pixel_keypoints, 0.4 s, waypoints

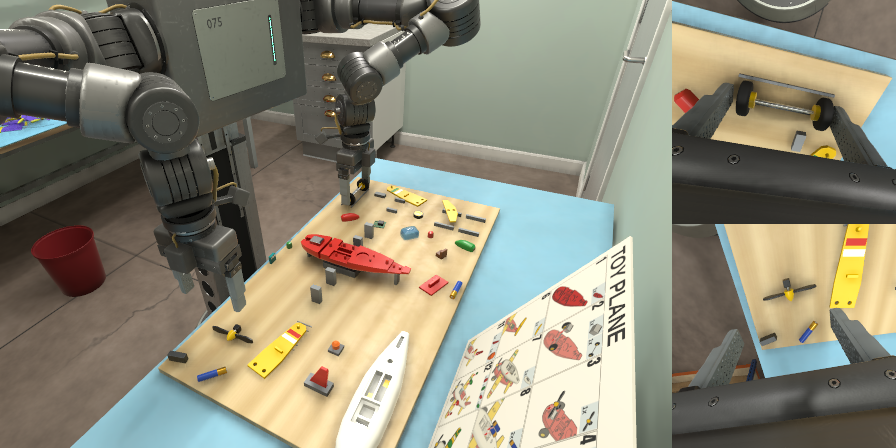R -191 106 649, 5 82 57, 90 21 -38, 91. L 50 -86 1058, 4 82 56, 49 -51 71, 100. Camera 1364, -4 -82 -56

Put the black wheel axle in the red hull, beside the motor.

R358506500 L518381500527435494510461507
